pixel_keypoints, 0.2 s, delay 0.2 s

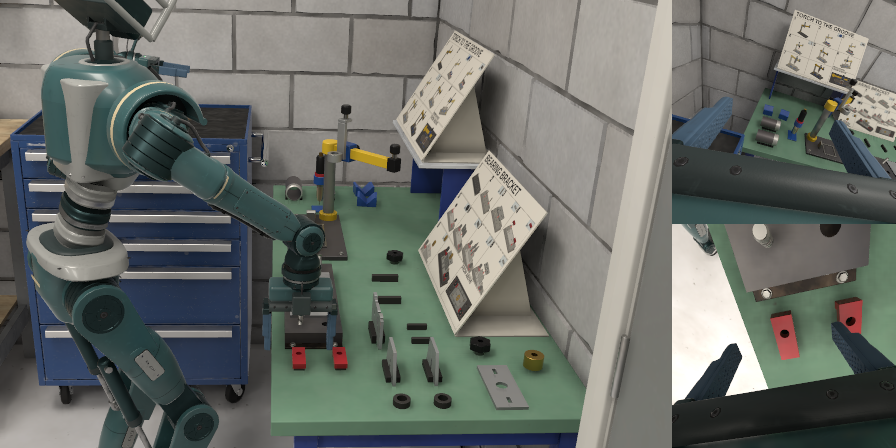R -68 215 1397, -5 93 36, 99 2 10, 102. L -419 -421 2117, 98 11 16, 12 29 -95, 110. Base. Camera 750, 4 -93 -36

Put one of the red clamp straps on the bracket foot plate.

R464588501429677501495677501 L304262500 B500500500
